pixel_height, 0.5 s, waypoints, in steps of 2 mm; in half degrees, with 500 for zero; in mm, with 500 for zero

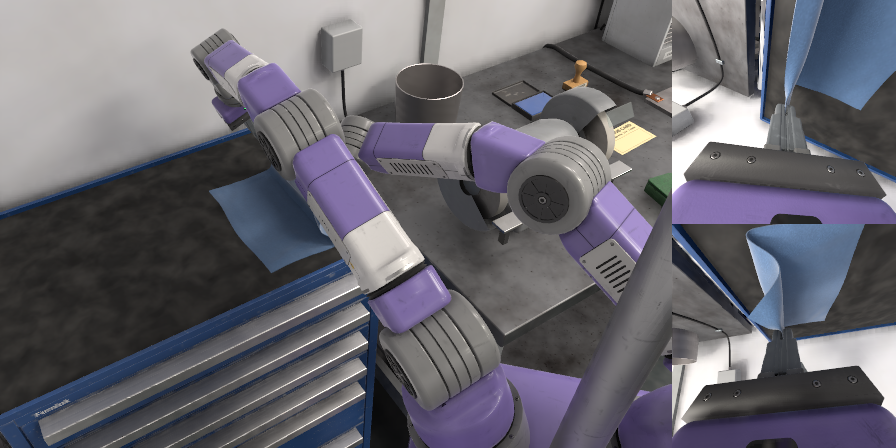R -50 733 872, -35 76 55, -85 0 -53, 2. L -154 732 1031, 17 91 37, -79 35 -50, 2. Camera 1808, 0 69 72, 100 0 0

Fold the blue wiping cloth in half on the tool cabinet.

R273214517500500501498 L223159517514499480498
